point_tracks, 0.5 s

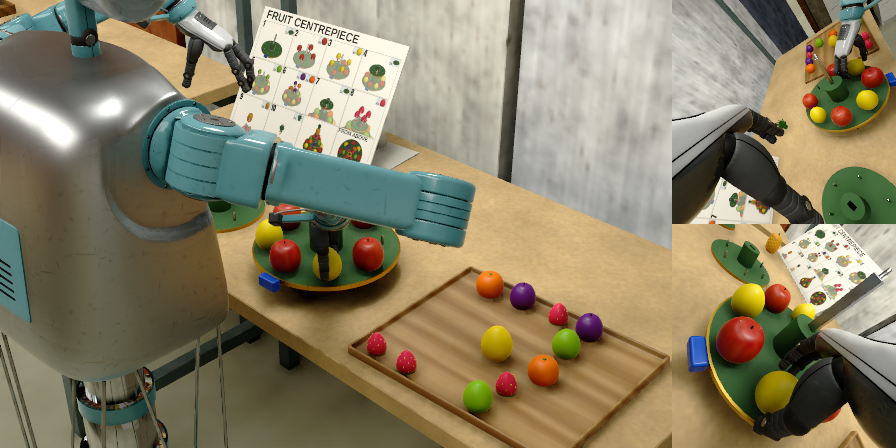R -17 64 1779, 2 86 51, 6 -51 86, 65, tips 15 7 125, 21 86 125, 4 86 125. L -226 -265 1947, 2 86 51, -98 -8 18, 96, tips 15 12 123, 21 -106 124, 4 -106 125. Base. Camera 1897, -2 -86 -51
0: (323.6, 199.5, 1.718)
1: (323.6, 273.7, 1.742)
2: (326.9, 247.3, 1.815)
3: (0.015, 0.007, 0.125)
4: (0.021, 0.086, 0.125)
5: (0.004, 0.086, 0.125)
10: (210.1, 21.6, 1.886)
11: (186.1, 81.0, 1.957)
12: (245.1, 84.3, 1.937)
13: (0.015, 0.012, 0.123)
14: (0.021, -0.106, 0.124)
15: (0.004, -0.106, 0.125)
base: (0.000, 0.000, 0.000)

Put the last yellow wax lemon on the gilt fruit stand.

0: (328.3, 179.8, 1.694)
1: (328.6, 255.3, 1.718)
2: (331.1, 229.2, 1.791)
4: (0.021, 0.087, 0.125)
5: (0.004, 0.087, 0.125)
10: (210.2, 21.8, 1.886)
11: (186.2, 81.1, 1.957)
12: (245.2, 84.5, 1.937)
